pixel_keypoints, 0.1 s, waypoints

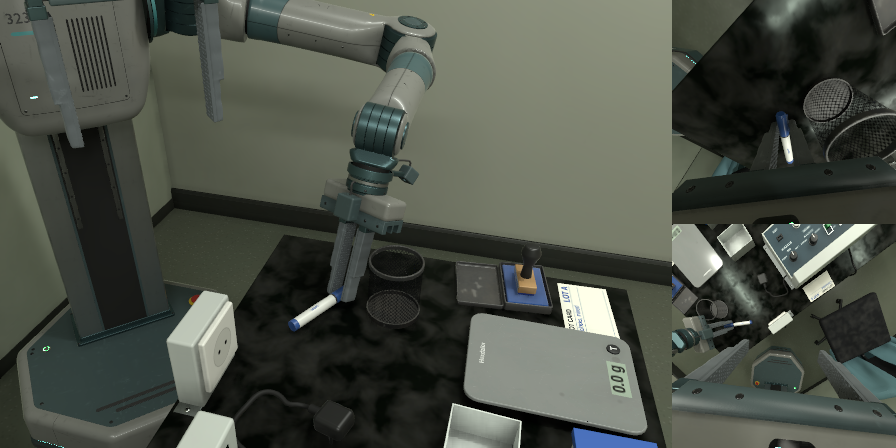R -190 -106 569, -1 84 54, -87 26 -42, 128. L 10 104 896, -21 94 27, 71 34 -61, 19. Camera 584, 1 -85 -53

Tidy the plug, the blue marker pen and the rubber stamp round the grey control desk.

R290156500382324500234363500 L521487499512600501497588497
